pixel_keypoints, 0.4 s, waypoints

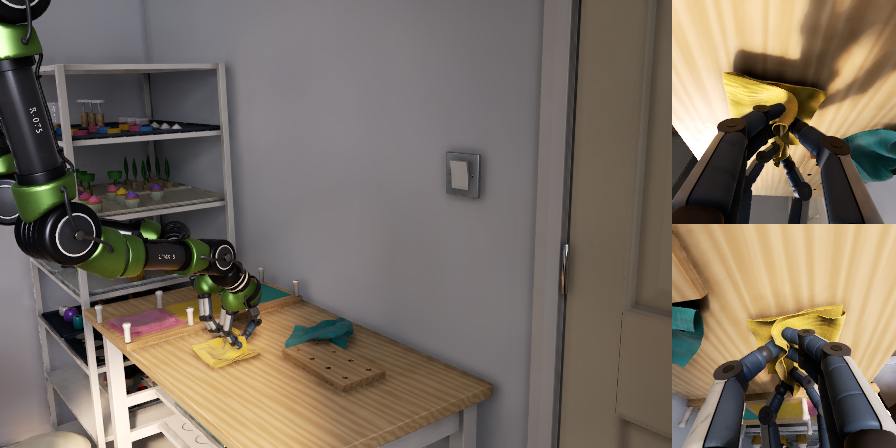R -215 255 1478, -10 90 43, -84 16 -52, 0, tips 0 -8 146, 12 6 147, -12 6 148. L -259 244 1535, 21 98 2, 76 -18 63, 0, tips 0 6 147, 12 -6 148, -12 -7 147. Base. Camera 1383, -3 -98 -21

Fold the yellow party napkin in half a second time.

R406605503407672502399674502t500512494i500492496m500489495 L379583503392657503385660503t500486494i500510496m500509496 B500500500
